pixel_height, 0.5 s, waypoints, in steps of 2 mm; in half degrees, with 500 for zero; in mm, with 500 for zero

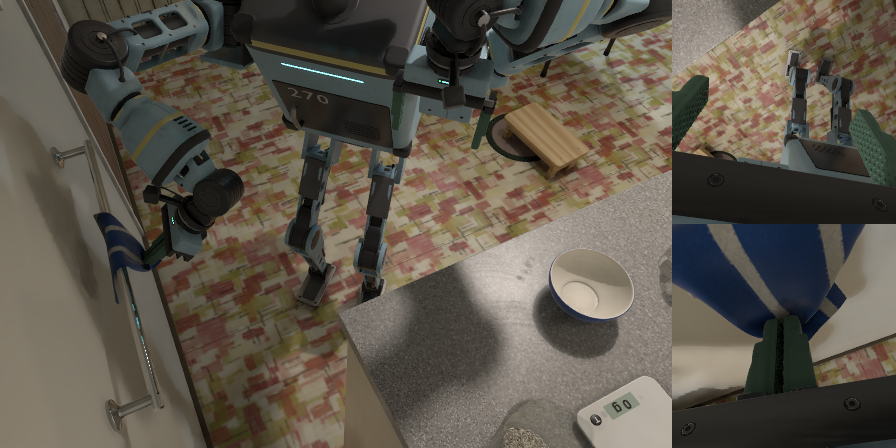R -353 849 541, -71 67 -20, -27 0 96, 3. L 149 553 575, 0 100 0, -94 0 34, 110. Camera 1819, 0 81 59, 100 0 0

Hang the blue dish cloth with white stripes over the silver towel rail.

R155253487500501500537 L436129633
